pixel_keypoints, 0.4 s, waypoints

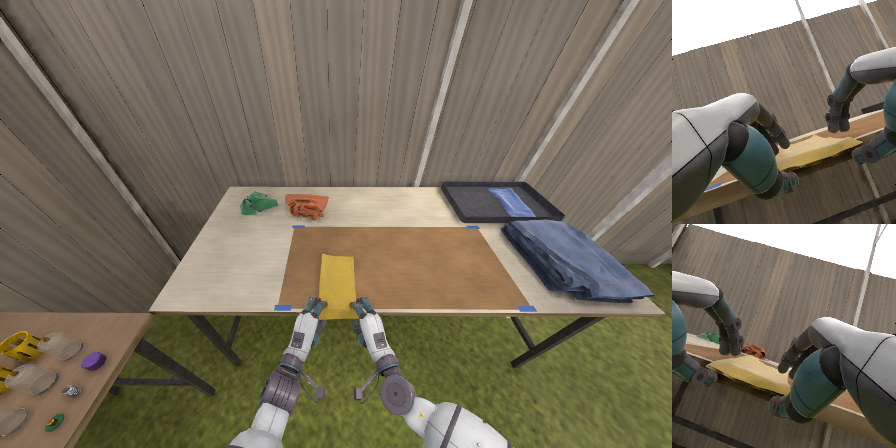R 65 307 763, -34 -6 94, 0 -100 -7, 38, tips 22 26 153, 30 85 154, 6 86 154. L -48 306 764, 35 -6 94, 0 100 7, 38, tips 21 -27 153, 30 -86 155, 5 -85 154. Base. Head 0 42. Camera 1550, 0 -74 -67

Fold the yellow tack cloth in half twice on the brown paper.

R535660500518642499518623501t500507500i500492500m500492500 L469659501485641500485623501t500492500i500510500m500508500 B500500500 E500500
